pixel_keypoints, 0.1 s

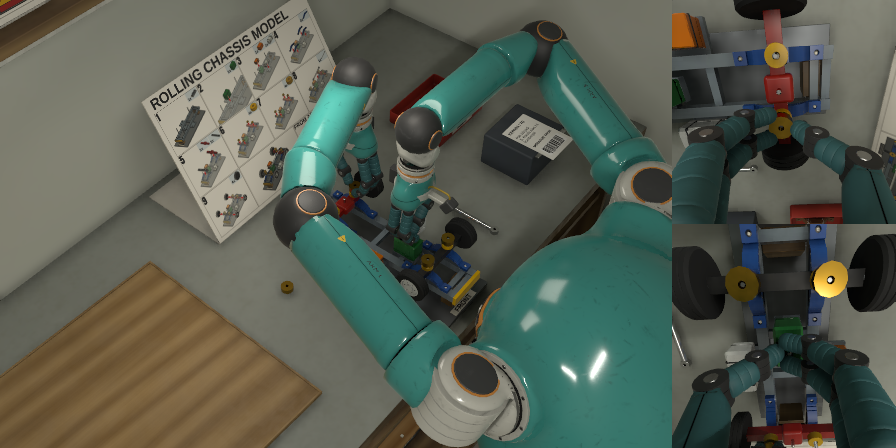R 128 14 1615, 1 67 74, -62 59 -52, 0, tips 0 -9 144, 12 4 143, -12 3 143. L 33 -74 1682, 1 67 74, -70 -52 49, 11, tips 0 14 144, 12 -15 146, -12 -13 146. Base. Camera 1315, -1 -67 -74

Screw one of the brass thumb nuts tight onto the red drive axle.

R576443503576510502569521502t500502500i500504502m500504502 L517362500515432499518443501t500476487i500522490m500518491 B500500500
